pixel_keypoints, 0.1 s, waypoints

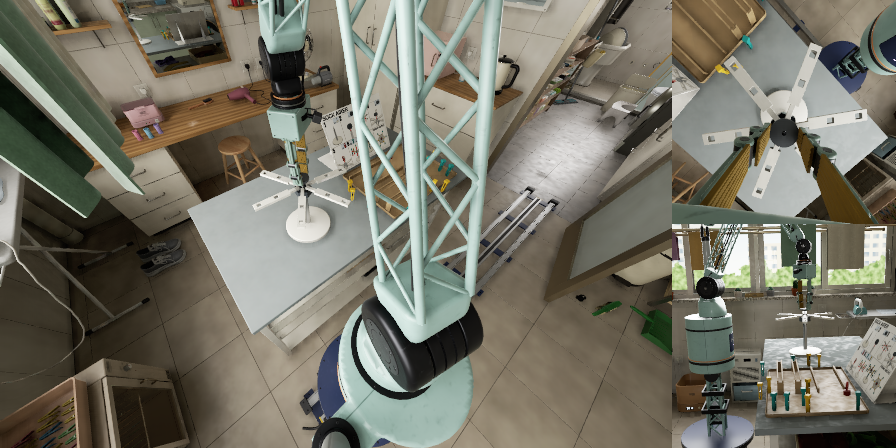R -124 -177 783, 0 61 79, -23 77 -60, 52. Base. Camera 1643, 0 -61 -79

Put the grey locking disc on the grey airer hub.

R459381513467419507461435515 B500499500
